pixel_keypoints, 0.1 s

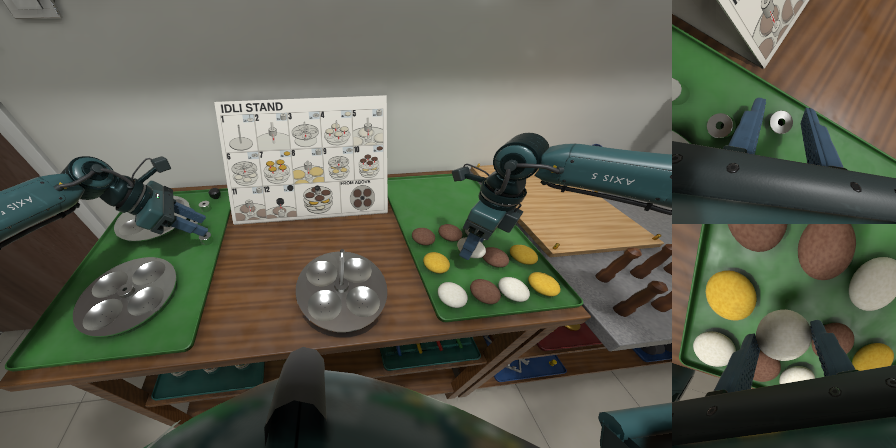R 293 45 552, 0 73 69, 70 -49 52, 54. L -320 0 607, 55 38 74, 44 62 -65, 39. Base. Camera 479, 0 -72 -69

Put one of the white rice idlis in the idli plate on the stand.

R643466486612544494629520483 L308465500 B500500500
